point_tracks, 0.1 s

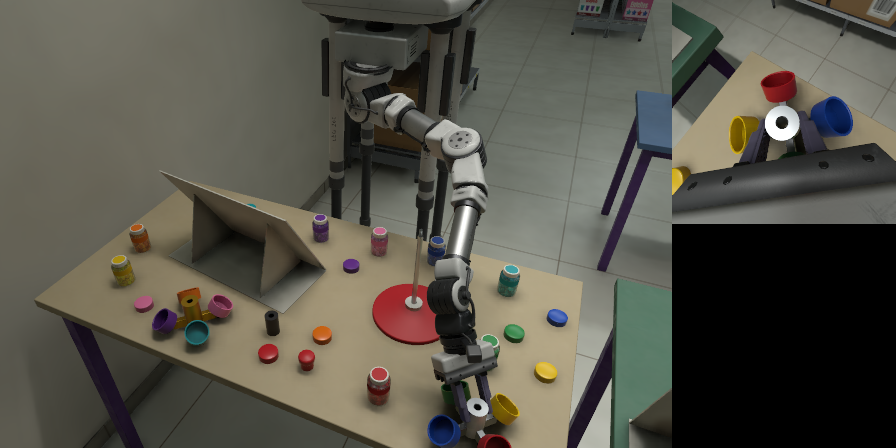R 266 355 956, 24 97 0, -93 23 -28, 39. Base. Camera 926, -2 -81 -59
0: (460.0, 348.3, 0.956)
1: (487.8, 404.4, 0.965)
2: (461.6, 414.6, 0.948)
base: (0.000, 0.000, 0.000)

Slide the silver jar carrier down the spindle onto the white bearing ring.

0: (458.7, 336.7, 0.944)
1: (483.2, 394.4, 0.953)
2: (462.6, 403.2, 0.935)
